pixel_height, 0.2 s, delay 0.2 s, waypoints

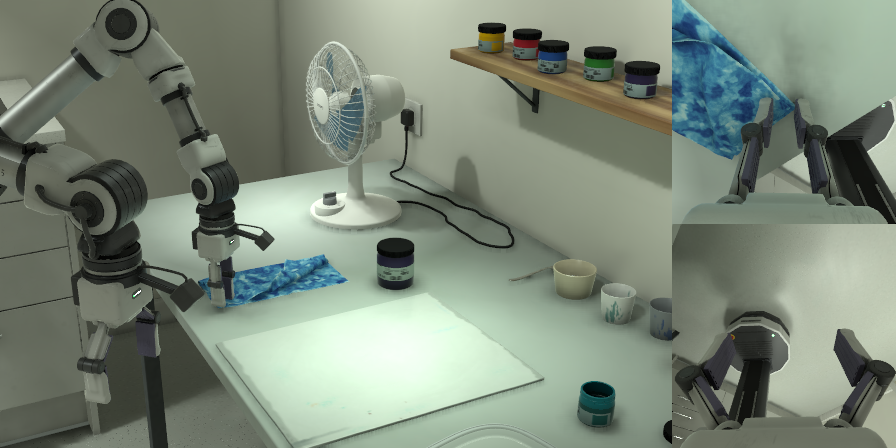R -250 567 953, 0 100 0, -33 -1 -94, 96. L -223 781 1602, 1 100 0, -37 0 -93, 22. Camera 806, -1 37 93, 100 2 0

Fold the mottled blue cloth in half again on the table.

R124376239501499500500 L215288047500499501501
